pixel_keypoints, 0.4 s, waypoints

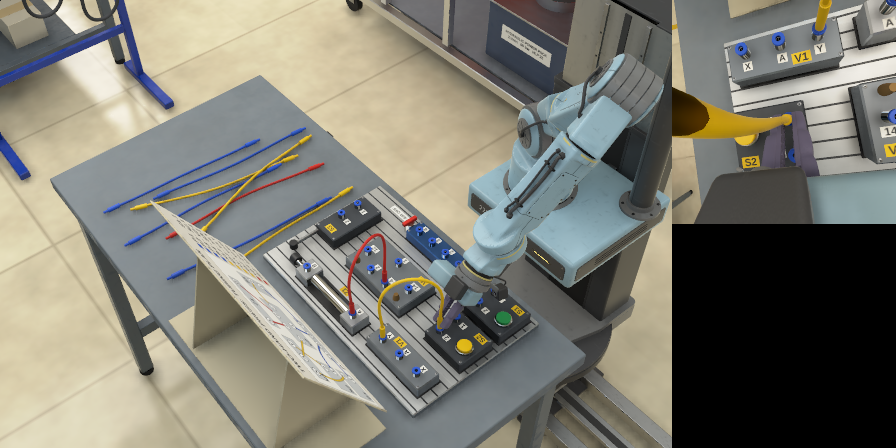R 202 180 1608, -47 82 33, -60 -57 56, 8. Base. Camera 1398, -5 -67 -74

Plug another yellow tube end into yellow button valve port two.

R640564498615651496600630501 B500500500
